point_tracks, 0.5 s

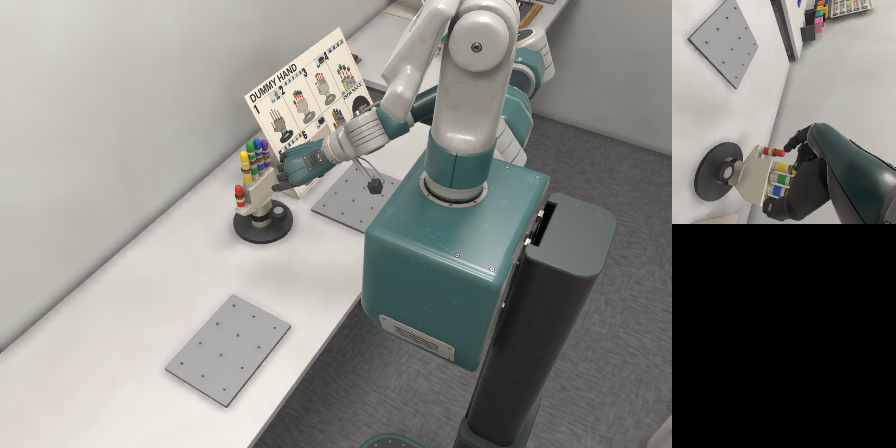R -94 -96 1251, -38 11 92, -82 42 -39, 46, tips 15 5 125, 15 89 126, 7 43 74, -10 40 66, -21 39 60. Base. Camera 1809, 0 -70 -71
0: (310.6, 167.8, 1.141)
1: (304.4, 172.6, 1.264)
2: (278.3, 184.7, 1.238)
3: (0.015, 0.005, 0.125)
4: (0.015, 0.089, 0.126)
5: (0.007, 0.043, 0.074)
6: (-0.010, 0.040, 0.066)
7: (-0.021, 0.039, 0.060)
base: (0.000, 0.000, 0.000)

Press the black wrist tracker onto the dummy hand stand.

0: (307.5, 161.4, 1.088)
1: (306.8, 161.3, 1.211)
2: (277.0, 169.6, 1.192)
3: (0.014, 0.005, 0.125)
5: (0.007, 0.044, 0.073)
